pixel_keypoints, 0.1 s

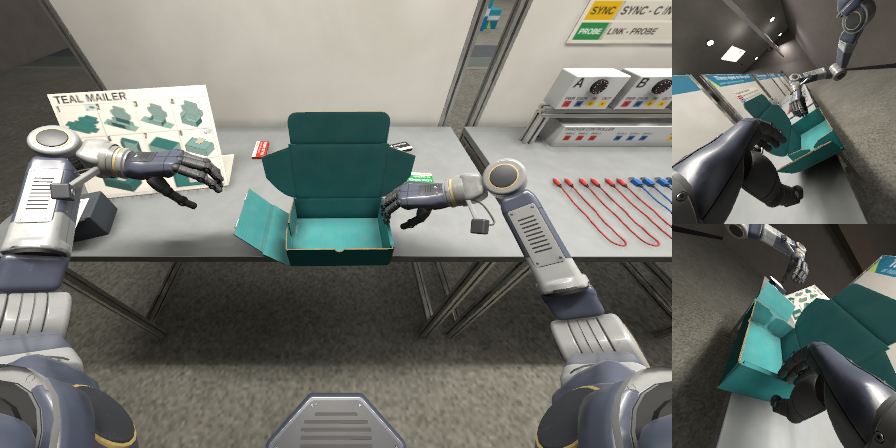R 149 -5 607, -26 52 81, -93 -37 -6, 28, tips 15 25 124, 21 68 125, 4 68 124, -13 68 122, -28 71 109. L -292 -63 539, 53 52 67, -84 43 34, 68, tips 15 -6 124, 21 -89 126, 4 -89 125, -12 -90 121, -27 -90 109. Base. Head 0 49. Camera 1400, 0 -66 -75

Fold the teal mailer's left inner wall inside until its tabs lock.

R581456526568507519547496520t500500499i500500500m500504505r500500500 L316419569358483557383457539t500501500i500500500m500501500r500501500l500498500 B500500500 E500500
